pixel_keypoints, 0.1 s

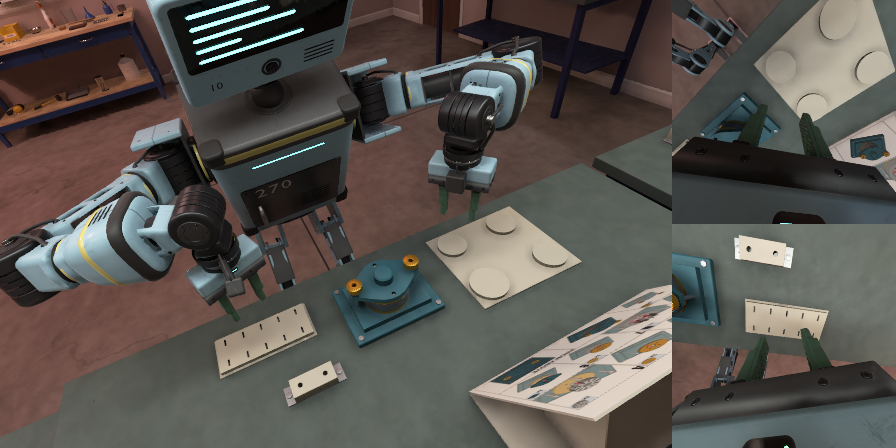R -160 142 653, 16 73 66, -71 55 -43, 46. L 248 -28 741, 16 73 67, 86 23 -46, 46. Base. Camera 676, -16 -73 -67

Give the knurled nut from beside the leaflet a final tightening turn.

R386550500 L639388511651467510618458510
